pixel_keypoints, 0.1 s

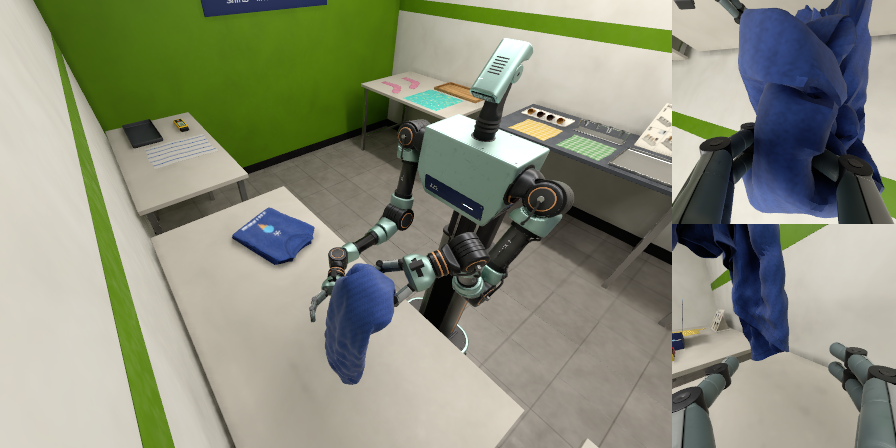R -13 288 950, -9 67 -74, -100 -5 7, 99, tips 0 -59 146, 12 57 147, -12 57 147. L 84 154 725, -91 38 15, 23 77 -60, 13, tips 0 14 143, 12 -16 146, -12 -16 146. Base. Camera 1895, 0 -75 -67

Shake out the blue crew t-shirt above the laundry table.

R498590500516639500475635500t500500500i500501500m500501500 L582568500535601505533589495t500477488i500521491m500521491 B500500500
